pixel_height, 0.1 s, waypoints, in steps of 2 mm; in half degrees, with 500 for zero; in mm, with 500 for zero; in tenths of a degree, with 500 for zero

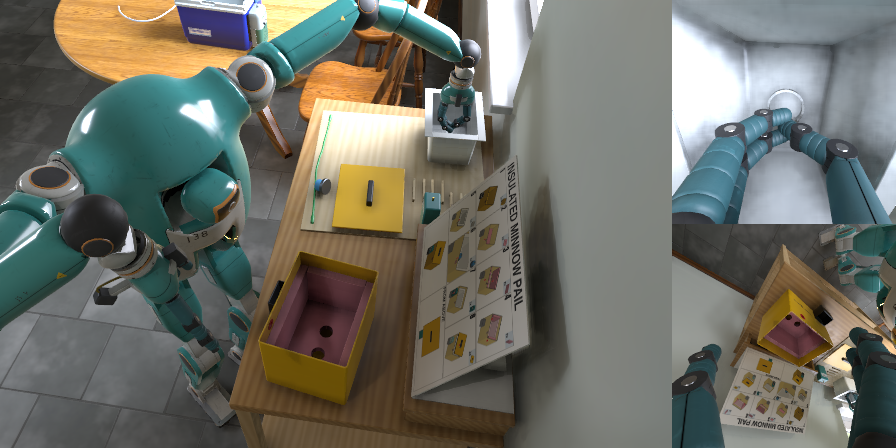R -209 719 441, 28 95 14, -46 0 89, 126, tips 0 -75 146, 12 74 147, -12 74 147. L 331 1046 1228, -1 100 0, 99 1 -12, 0, tips 0 3 143, 12 -1 145, -12 -1 145. Base. Camera 1942, 0 77 64, 100 0 0

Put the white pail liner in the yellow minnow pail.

R193302612 L449129442500500500500t500482489i500515492m500515492 B500500500
